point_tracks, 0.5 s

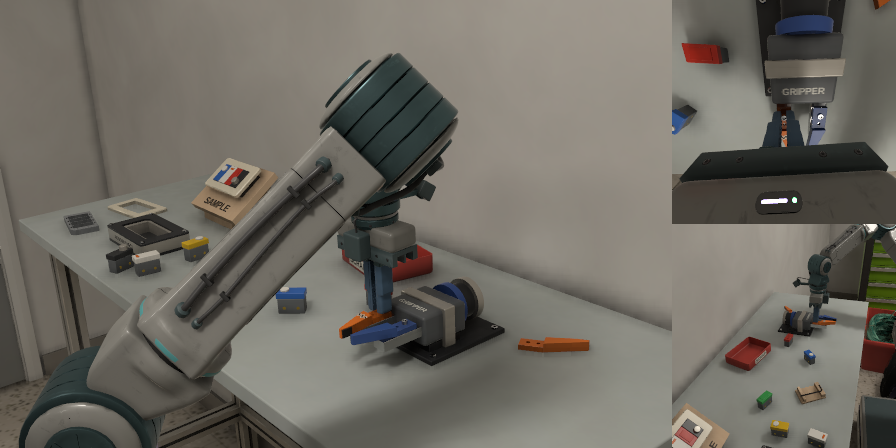R 61 108 1140, 7 94 34, 64 22 -74, 7. Camera 550, -7 -94 -33
0: (374.0, 219.7, 1.099)
1: (372.4, 298.1, 1.149)
2: (385.4, 303.6, 1.130)

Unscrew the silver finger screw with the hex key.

0: (374.9, 219.6, 1.099)
1: (369.7, 296.4, 1.155)
2: (389.9, 305.1, 1.125)
